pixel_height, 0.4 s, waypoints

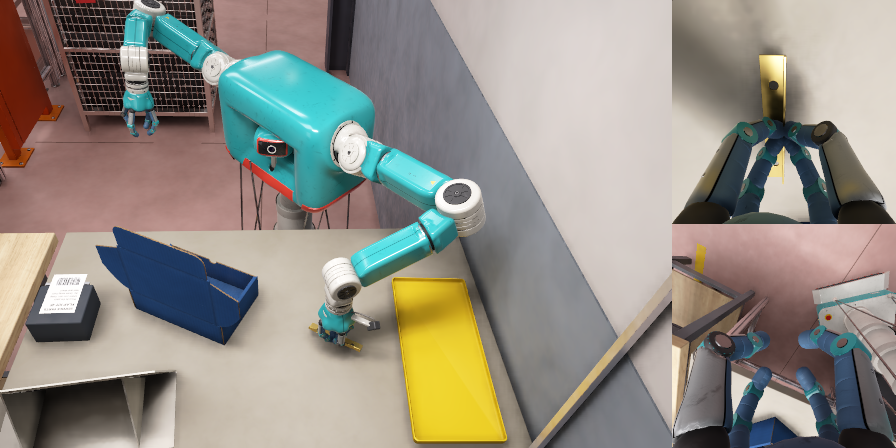R -520 889 1274, -10 99 -9, 97 7 -25, 39, tips 0 -26 123, 27 0 123, 0 26 123, -26 0 123. L 66 1023 668, 0 100 0, 33 0 -94, 1, tips 0 7 122, 7 0 122, 0 -7 123, -7 0 123. Base. Camera 1061, 5 70 72, 100 -7 0

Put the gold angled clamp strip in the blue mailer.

R140128173500500500501t500500500i499500500m500500500r500500500 L324316105500500500499t500487492i481500488m499521485r522500484 B500500500
